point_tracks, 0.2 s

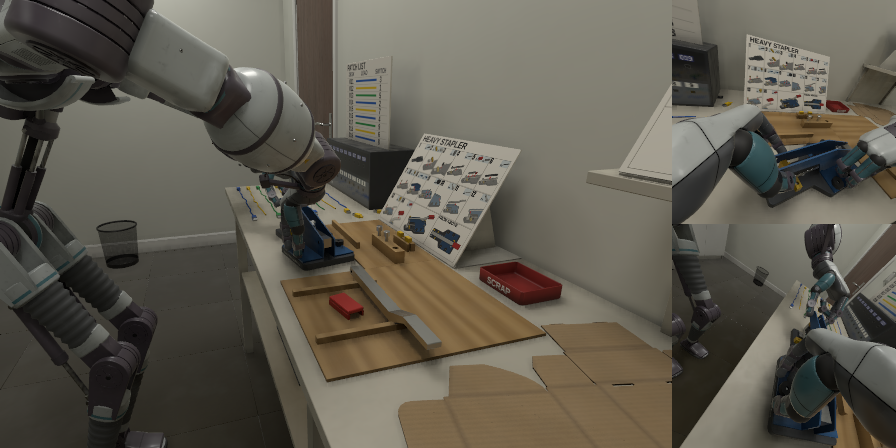R -95 52 988, 0 95 31, -28 -30 91, 32, tips 21 32 153, 34 83 155, 9 84 154. L -137 -66 1164, 21 88 -43, -95 9 -29, 17, tips 21 -32 153, 23 -84 155, 9 -55 93. Camera 385, 0 -96 -30
0: (292.9, 195.4, 0.951)
1: (296.6, 248.9, 0.965)
2: (292.4, 241.2, 1.012)
3: (0.021, 0.032, 0.153)
4: (0.034, 0.083, 0.155)
5: (0.009, 0.084, 0.154)
10: (278.8, 163.6, 1.216)
11: (278.9, 199.5, 1.159)
12: (292.2, 198.5, 1.170)
13: (0.021, -0.032, 0.153)
14: (0.023, -0.084, 0.155)
15: (0.009, -0.055, 0.093)

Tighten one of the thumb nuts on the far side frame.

0: (292.8, 194.4, 0.950)
1: (296.6, 248.0, 0.964)
2: (292.3, 240.3, 1.011)
3: (0.021, 0.031, 0.153)
4: (0.034, 0.084, 0.154)
5: (0.009, 0.085, 0.154)
10: (278.9, 163.6, 1.216)
11: (279.1, 199.5, 1.159)
12: (292.2, 198.5, 1.170)
13: (0.021, -0.031, 0.153)
14: (0.023, -0.083, 0.155)
